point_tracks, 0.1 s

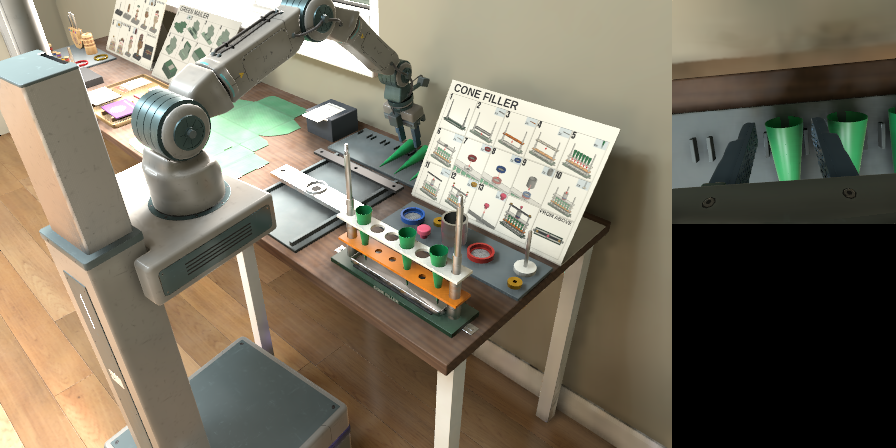R 209 -239 1672, 26 68 69, 67 39 -63, 46. Base. Camera 832, -7 -81 -58
0: (401.1, 104.2, 1.589)
1: (400.0, 135.2, 1.693)
2: (417.5, 142.2, 1.651)
base: (0.000, 0.000, 0.000)

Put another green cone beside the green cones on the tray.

0: (403.8, 106.3, 1.601)
1: (402.6, 137.0, 1.705)
2: (420.1, 144.0, 1.663)
